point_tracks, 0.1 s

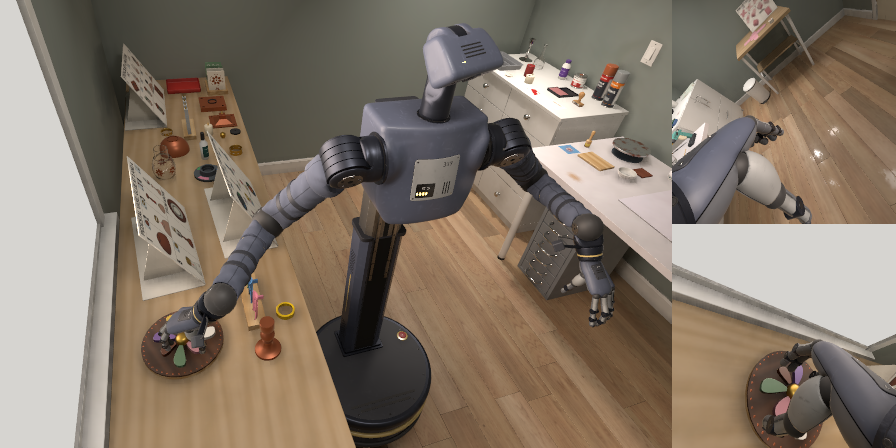R -383 313 1136, -8 76 65, -99 -15 5, 70, tips 15 4 124, 24 90 125, 7 89 125, -10 40 66, -21 39 59. L 668 224 1226, -7 76 65, -32 -64 70, 96, tips 15 12 123, 21 -106 124, 4 -106 125, -13 -107 122, -28 -104 102. Base. Camera 1890, 7 -76 -65
0: (177.4, 316.7, 1.058)
1: (201.7, 348.9, 1.134)
2: (167.4, 343.1, 1.139)
3: (0.015, 0.004, 0.124)
4: (0.024, 0.090, 0.125)
5: (0.007, 0.089, 0.125)
6: (-0.010, 0.040, 0.066)
7: (-0.021, 0.039, 0.059)
10: (598.3, 275.0, 1.147)
11: (564.0, 289.1, 1.266)
12: (593.5, 321.5, 1.185)
13: (0.015, 0.012, 0.123)
14: (0.021, -0.106, 0.124)
15: (0.004, -0.106, 0.125)
16: (-0.013, -0.107, 0.122)
17: (-0.028, -0.104, 0.102)
base: (0.000, 0.000, 0.000)

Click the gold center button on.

0: (188.0, 326.0, 1.032)
1: (212.6, 357.3, 1.109)
2: (176.5, 353.3, 1.110)
10: (598.2, 275.0, 1.148)
11: (563.9, 289.0, 1.267)
12: (593.5, 321.4, 1.185)
